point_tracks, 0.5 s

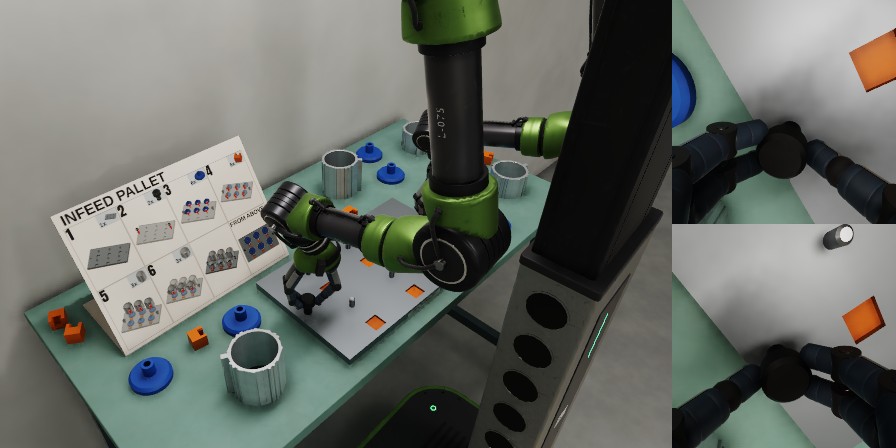R 235 -26 1325, -18 80 57, -93 5 -35, 23, tips 0 -21 144, 12 19 146, -12 18 145. L -56 152 1102, -18 79 59, 97 4 25, 23, tips 0 21 144, 12 -19 146, -12 -19 146. Base. Camera 864, 0 -78 -62
0: (445.9, 170.3, 1.256)
1: (439.0, 212.0, 1.333)
2: (423.7, 212.7, 1.318)
3: (0.000, -0.021, 0.144)
4: (0.012, 0.019, 0.146)
5: (-0.012, 0.018, 0.145)
10: (316.8, 253.3, 1.031)
11: (317.6, 297.9, 1.108)
12: (296.8, 297.9, 1.097)
13: (0.000, 0.021, 0.144)
14: (0.012, -0.019, 0.146)
15: (-0.012, -0.019, 0.146)
base: (0.000, 0.000, 0.000)

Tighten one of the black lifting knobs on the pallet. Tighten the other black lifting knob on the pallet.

0: (443.7, 176.1, 1.236)
1: (435.3, 216.5, 1.316)
2: (427.7, 209.2, 1.330)
3: (0.000, -0.004, 0.138)
4: (0.012, 0.008, 0.142)
5: (-0.012, 0.009, 0.142)
10: (309.1, 261.7, 1.012)
11: (309.6, 303.9, 1.092)
12: (303.8, 293.4, 1.108)
13: (0.000, 0.004, 0.138)
14: (0.012, -0.008, 0.142)
15: (-0.012, -0.008, 0.142)
